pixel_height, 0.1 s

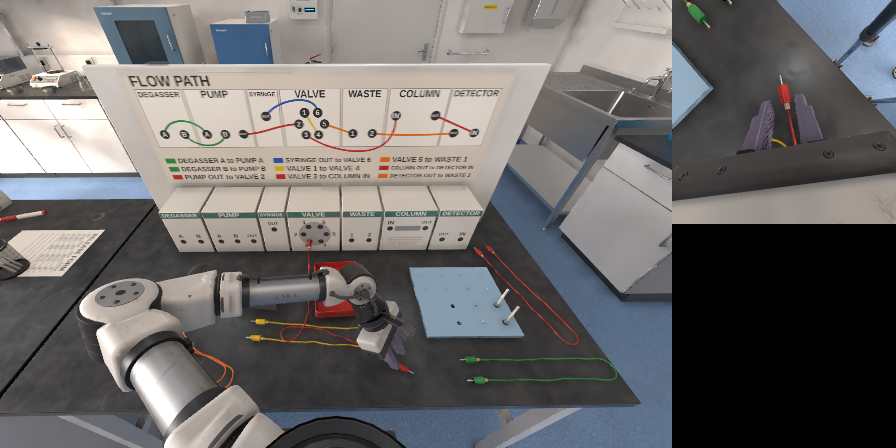R 136 623 263, 43 87 -25, -50 0 -87, 26. Base. Head 0 41. Camera 664, 0 66 75, 100 0 0

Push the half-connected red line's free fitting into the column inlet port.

R399361023500497500500 B500500500 E501500
